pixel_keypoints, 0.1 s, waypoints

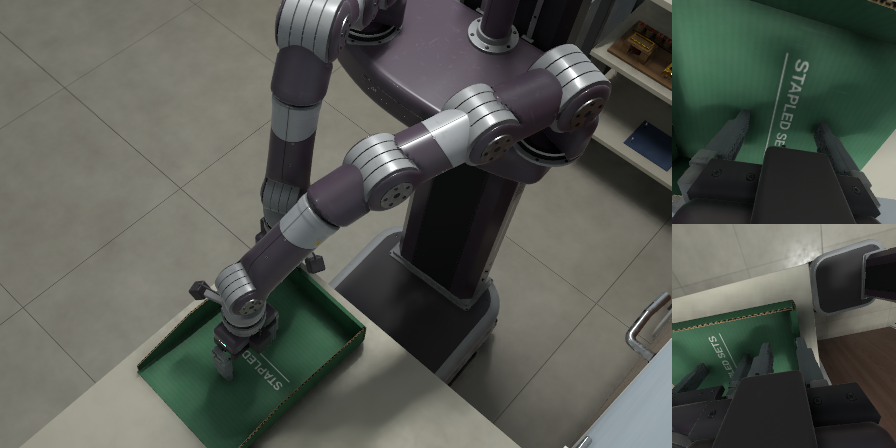R -88 73 1448, -5 55 84, 71 -57 42, 35. L -152 218 1422, -5 54 84, -67 60 -43, 94. Base. Camera 2192, 5 -54 -84

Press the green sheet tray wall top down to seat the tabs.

R451506499438575499461546499 L409644505387725503436656505 B500499500
